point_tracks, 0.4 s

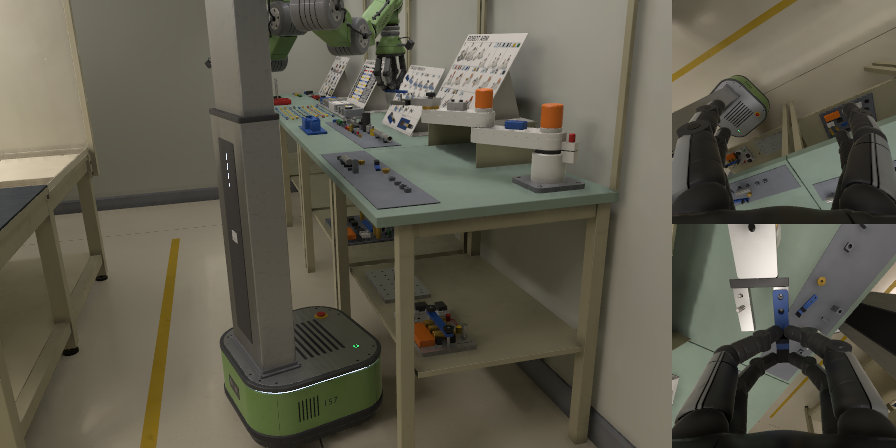R 172 -434 1860, 4 95 30, -71 24 -66, 0, tips 19 -9 145, 18 8 146, -18 11 147, -18 -14 147. L -382 -462 2172, 5 95 30, 27 -30 91, 126, tips 18 74 147, 18 -74 147, -18 -74 147, -18 74 147. Base. Camera 1196, -4 -95 -30
0: (389.3, 44.9, 1.824)
1: (391.9, 84.5, 1.867)
2: (387.7, 85.1, 1.854)
3: (0.019, -0.009, 0.145)
4: (0.018, 0.008, 0.146)
5: (-0.018, 0.011, 0.147)
6: (-0.018, -0.014, 0.147)
10: (227.5, 63.0, 2.135)
11: (239.3, 94.8, 2.238)
12: (221.9, 99.1, 2.105)
13: (0.018, 0.074, 0.147)
14: (0.018, -0.074, 0.147)
15: (-0.018, -0.074, 0.147)
16: (-0.018, 0.074, 0.147)
base: (0.000, 0.000, 0.000)

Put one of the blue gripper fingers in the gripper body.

0: (389.3, 46.2, 1.826)
1: (391.8, 85.7, 1.869)
2: (387.6, 86.2, 1.856)
3: (0.018, 0.008, 0.137)
4: (0.018, -0.017, 0.131)
5: (-0.018, -0.016, 0.131)
6: (-0.018, 0.015, 0.131)
10: (227.5, 63.0, 2.136)
11: (239.2, 94.8, 2.238)
12: (221.9, 99.1, 2.105)
